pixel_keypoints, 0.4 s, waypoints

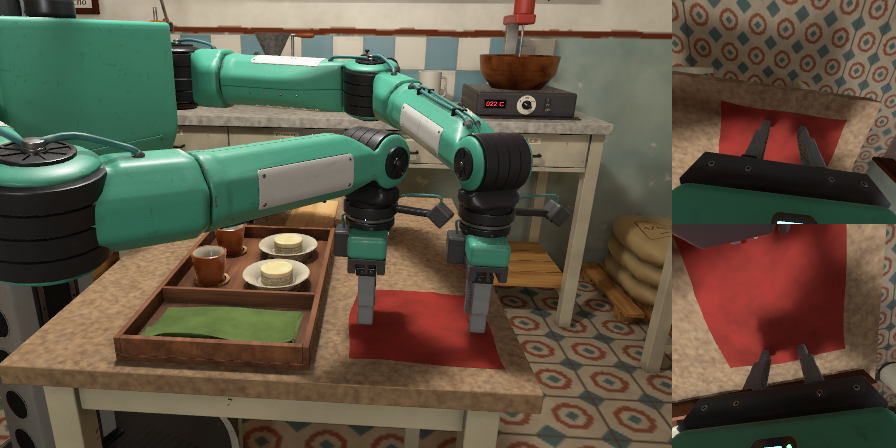R 42 113 721, -1 94 34, -12 33 -94, 40. L 187 121 706, -1 94 34, -12 33 -94, 40. Base. Camera 373, 1 -94 -34

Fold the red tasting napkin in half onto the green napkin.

R533510505 L645519506 B500500500
